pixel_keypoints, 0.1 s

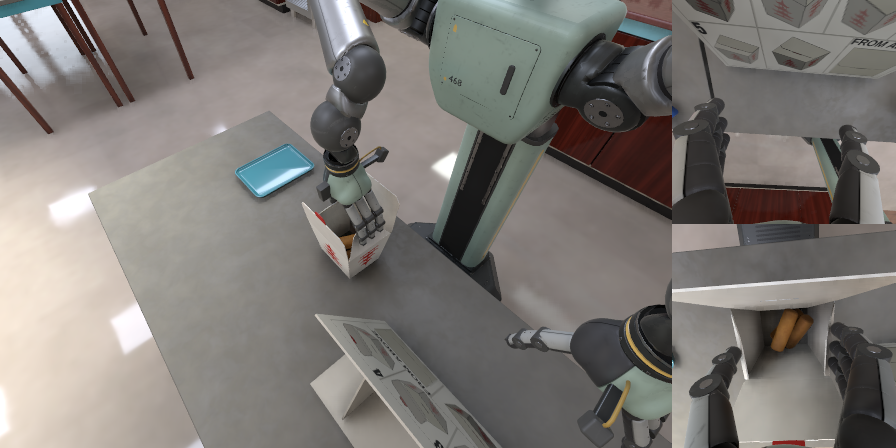R 31 -22 707, 14 55 83, 62 60 -50, 105, tips 0 -61 148, 23 61 149, 0 62 149, -23 62 149. L 288 200 416, 4 61 79, -62 -60 50, 126, tips 0 76 145, 23 -74 147, 0 -74 147, -23 -74 147. Base. Camera 1531, -4 -62 -79

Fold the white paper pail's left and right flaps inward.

R506426498496459496532509501t500500499i500500499m500500499r500497500 L796698500679673500795824500 B500500500
